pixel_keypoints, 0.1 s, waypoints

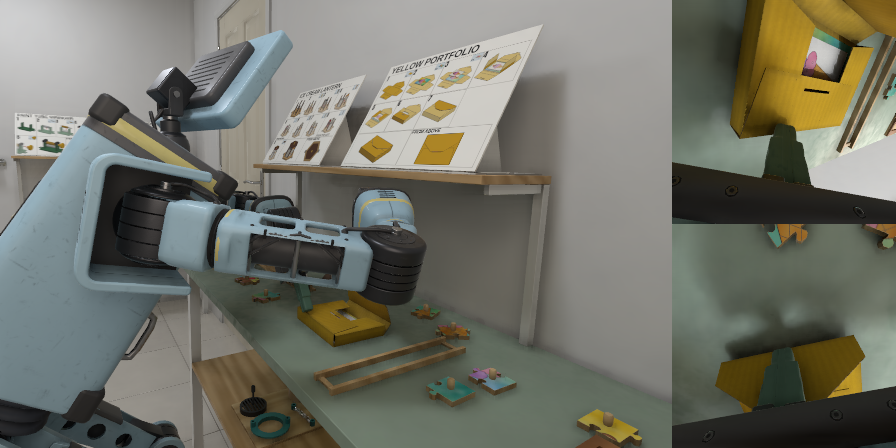R 79 160 921, -3 99 15, 50 14 -85, 0. L -64 179 892, 29 88 -37, 44 -46 -77, 0. Base. Camera 355, 3 -99 -15

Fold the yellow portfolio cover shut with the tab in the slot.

R552534489545610492553616486 L457551500473623500468628505 B501500500
